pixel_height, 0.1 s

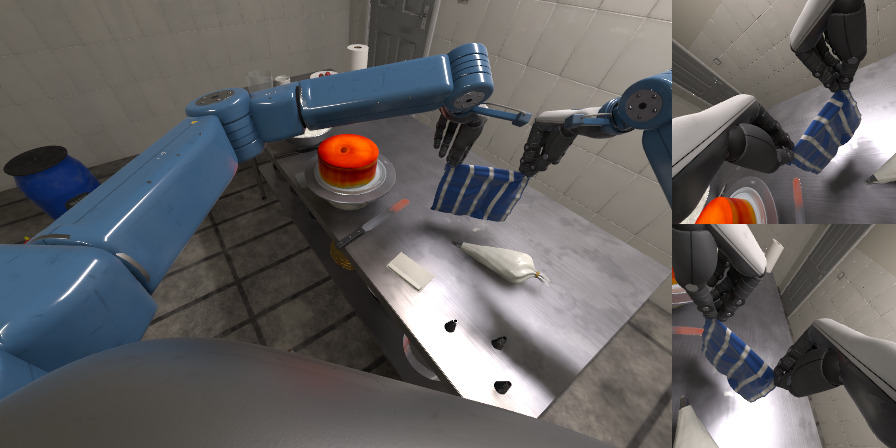R 496 415 562, 1 100 7, 0 -7 100, 0, tips 20 57 177, 29 73 179, 5 70 177, -18 70 173, -39 73 155. L 320 415 603, 2 100 7, -58 7 -81, 0, tips 21 -58 177, 30 -76 180, 6 -70 178, -18 -70 172, -39 -73 155. Camera 651, 0 75 66, 100 0 0

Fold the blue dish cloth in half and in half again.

R530174229498501500500t503529489i499483493m501493497r500501500l500500500 L456165227498500501501t503474490i498518493m501508496r500500500l500499500
